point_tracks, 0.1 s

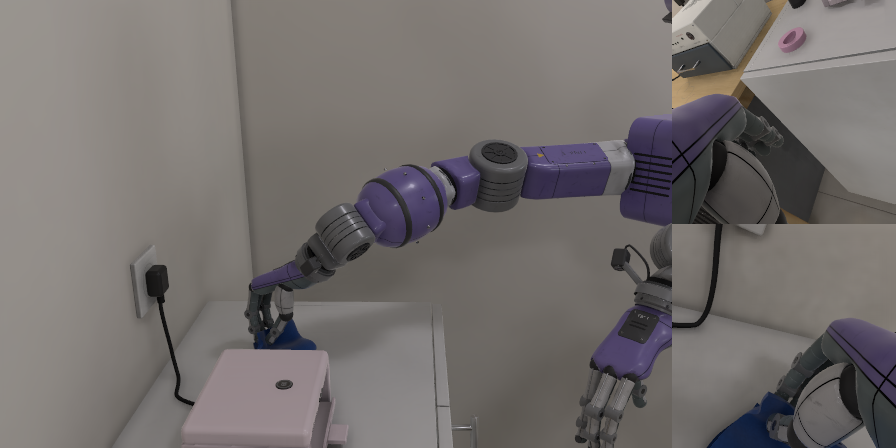R -109 177 1164, -13 96 25, -84 -24 48, 4, tips 16 41 122, 21 60 125, 4 59 124, -12 56 122. L 337 233 889, 4 95 31, 77 -22 59, 96, tips 15 12 123, 21 -106 124, 4 -106 125, -13 -107 122. Camera 1354, -4 -95 -30
0: (275.0, 263.2, 1.134)
1: (272.4, 337.2, 1.158)
2: (260.4, 332.4, 1.169)
3: (0.016, 0.041, 0.122)
4: (0.021, 0.060, 0.125)
5: (0.004, 0.059, 0.124)
6: (-0.012, 0.056, 0.122)
10: (620.9, 325.5, 0.852)
11: (638.5, 398.1, 0.923)
12: (585.7, 434.4, 0.855)
13: (0.015, 0.012, 0.123)
14: (0.021, -0.106, 0.124)
15: (0.004, -0.106, 0.125)
16: (-0.013, -0.107, 0.122)

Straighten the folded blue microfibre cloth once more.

0: (275.3, 263.4, 1.134)
1: (271.4, 336.9, 1.160)
2: (261.3, 332.8, 1.169)
3: (0.017, 0.048, 0.119)
4: (0.020, 0.053, 0.123)
5: (0.005, 0.057, 0.124)
